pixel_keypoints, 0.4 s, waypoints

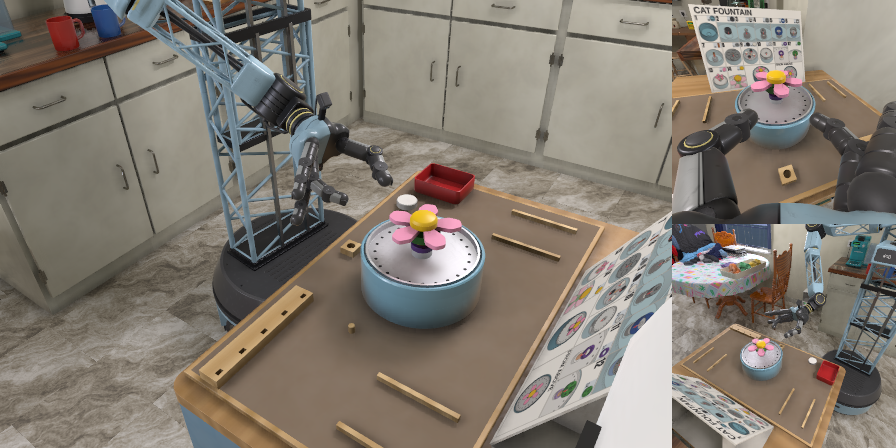R 43 -67 969, 56 65 -51, -82 36 -45, 71, tips 0 -48 176, 30 125 157, 0 46 178, -30 123 158. Camera 666, -4 -82 -58

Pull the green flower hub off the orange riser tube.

R542396498590460484540476501t500498500i500499500m500501500r500502498
